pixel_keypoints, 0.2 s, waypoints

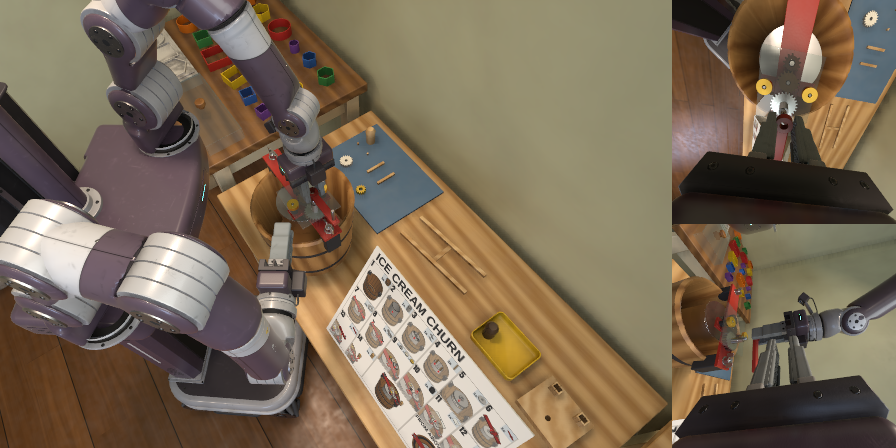R -93 17 805, 4 -86 51, -7 -51 -86, 17. L -51 -68 935, 7 51 86, 84 -50 23, 23. Base. Camera 1078, -8 -51 -86

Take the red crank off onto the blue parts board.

R440608500449520500445505500 L473380495484435493476442498 B500500500
